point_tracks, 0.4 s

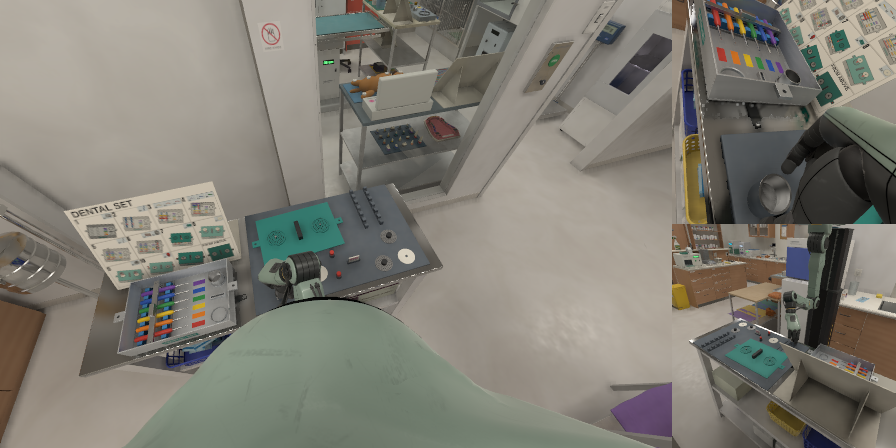R -179 216 804, 8 60 79, -88 -33 34, 35, tips 19 19 149, 20 93 150, 8 53 89, -14 49 80. Base. Camera 1699, 0 -57 -82
0: (269.5, 272.8, 0.709)
1: (286.9, 292.8, 0.794)
2: (273.3, 285.6, 0.813)
3: (0.019, 0.019, 0.149)
4: (0.020, 0.093, 0.150)
5: (0.008, 0.053, 0.089)
6: (-0.014, 0.049, 0.080)
base: (0.000, 0.000, 0.000)

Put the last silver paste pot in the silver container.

0: (270.4, 275.3, 0.719)
1: (287.6, 294.7, 0.805)
2: (274.1, 287.5, 0.824)
5: (0.008, 0.053, 0.090)
